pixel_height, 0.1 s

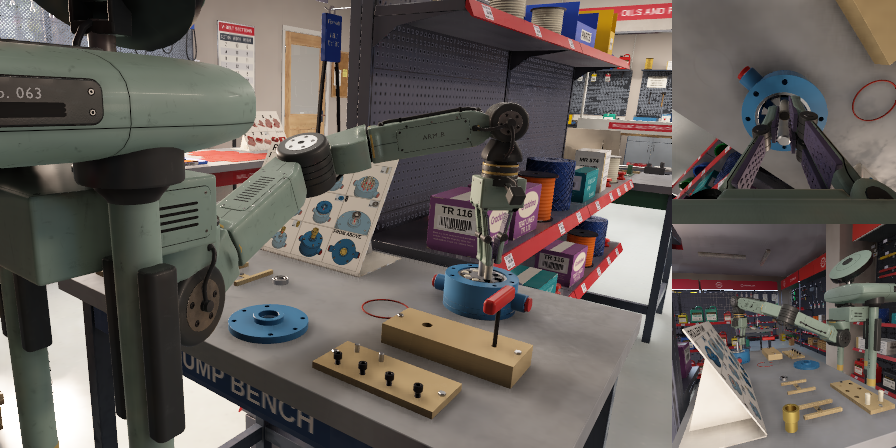R 303 281 951, 0 100 0, -99 0 -13, 11. Base. Camera 399, 1 24 97, 100 -3 0

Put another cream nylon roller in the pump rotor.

R490253118498500501489
